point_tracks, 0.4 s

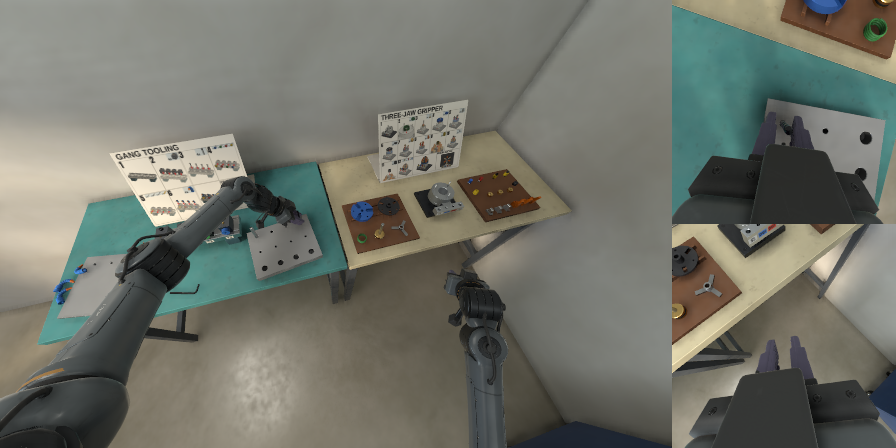R 380 165 705, 26 -8 96, 95 20 -24, 20. L -149 -22 896, 46 27 85, 38 80 -46, 24. Base. Head 15 60. Camera 1675, 0 -51 -86
0: (467.2, 289.2, 0.590)
1: (448.7, 273.7, 0.710)
2: (462.6, 276.9, 0.701)
10: (277.5, 207.8, 0.794)
11: (299.5, 221.9, 0.886)
12: (296.2, 213.3, 0.906)
base: (0.000, 0.000, 0.000)
head: (0.260, 1.039)

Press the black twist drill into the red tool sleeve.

10: (277.5, 207.7, 0.794)
11: (298.6, 219.5, 0.891)
12: (297.0, 215.6, 0.900)
